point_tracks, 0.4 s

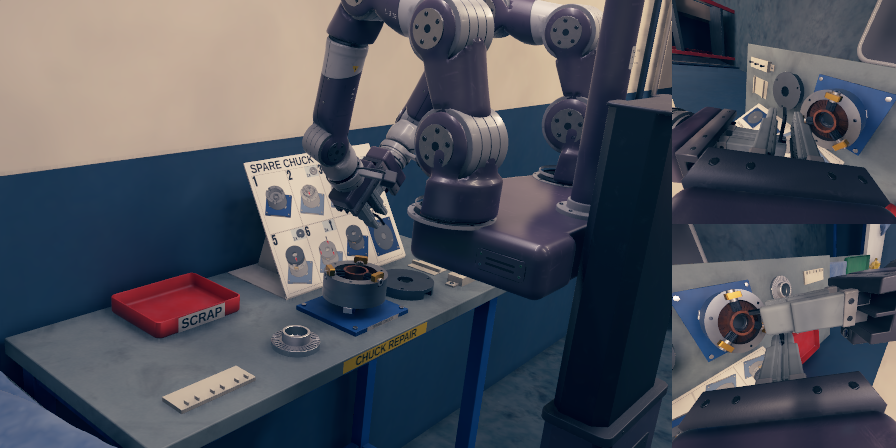R 46 -30 1422, -52 80 -29, -42 -54 -73, 5. L 76 -16 1395, 42 54 73, -52 80 -30, 22. Base. Camera 616, 7 -95 -30
0: (388.1, 161.1, 1.457)
1: (360.5, 211.4, 1.431)
2: (355.5, 204.6, 1.413)
10: (349.1, 178.3, 1.308)
11: (368.7, 223.2, 1.389)
12: (379.5, 206.1, 1.402)
base: (0.000, 0.000, 0.000)

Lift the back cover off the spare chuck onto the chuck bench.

0: (388.2, 161.2, 1.457)
1: (360.1, 210.9, 1.429)
2: (356.1, 205.3, 1.415)
10: (348.0, 176.2, 1.303)
11: (367.6, 221.4, 1.384)
12: (378.5, 204.1, 1.396)
